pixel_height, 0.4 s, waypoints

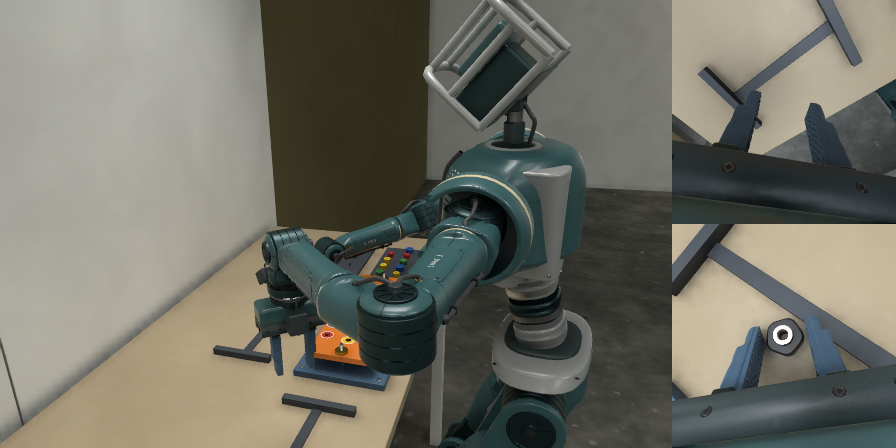R -159 680 1210, -59 74 -33, -48 1 88, 40. L -89 531 803, 0 100 0, 93 0 36, 44. Base. Camera 699, -1 34 94, 100 4 0

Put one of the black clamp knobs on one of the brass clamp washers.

R280320020500499500480 L293362168 B500500500
